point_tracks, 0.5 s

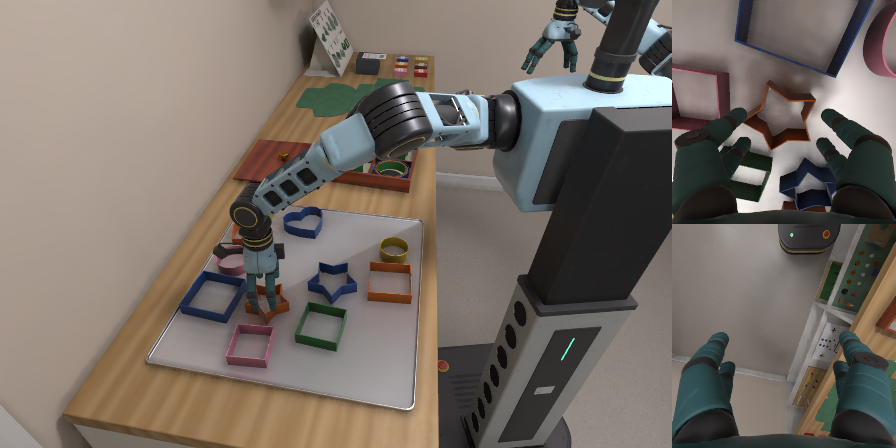R 641 -473 1265, 1 78 63, -100 6 -6, 112, tips 19 -66 131, 19 66 131, -19 66 131, -19 -66 131. L -152 140 912, 1 78 62, -5 -62 78, 77, tips 18 46 131, 19 -46 131, -19 -46 131, -19 46 131. Base. Camera 1589, 0 -78 -63
0: (561.2, 22.8, 1.190)
1: (569.0, 65.0, 1.269)
2: (526.8, 66.5, 1.261)
3: (0.019, -0.066, 0.131)
4: (0.019, 0.066, 0.131)
5: (-0.019, 0.066, 0.131)
6: (-0.019, -0.066, 0.131)
10: (258.2, 246.3, 0.837)
11: (266.6, 271.6, 0.950)
12: (262.8, 304.8, 0.875)
13: (0.018, 0.046, 0.131)
14: (0.019, -0.046, 0.131)
15: (-0.019, -0.046, 0.131)
16: (-0.019, 0.046, 0.131)
base: (0.000, 0.000, 0.000)

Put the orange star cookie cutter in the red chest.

0: (561.0, 22.8, 1.190)
1: (568.9, 65.0, 1.269)
2: (526.7, 66.5, 1.261)
10: (259.9, 252.7, 0.851)
11: (267.9, 277.1, 0.964)
12: (264.6, 310.1, 0.888)
13: (0.018, 0.047, 0.131)
